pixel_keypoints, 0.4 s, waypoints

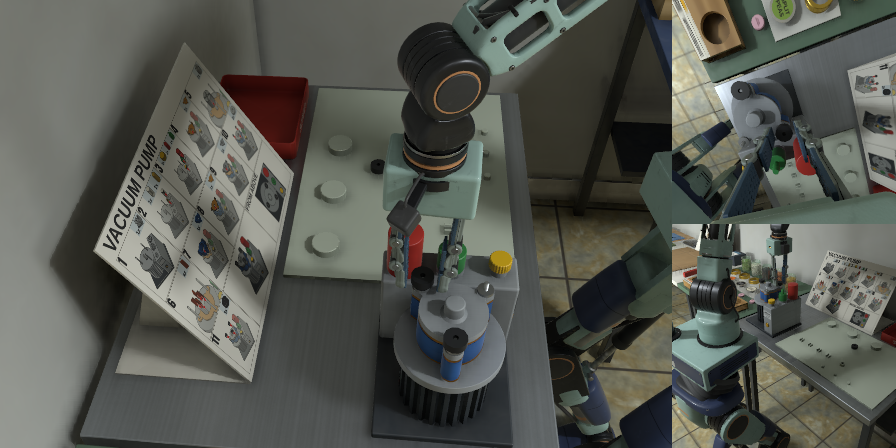R 102 55 856, 3 68 73, -98 -11 14, 35. Base. Camera 873, -2 -69 -73

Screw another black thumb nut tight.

R592460501603553518567585484 B500500500
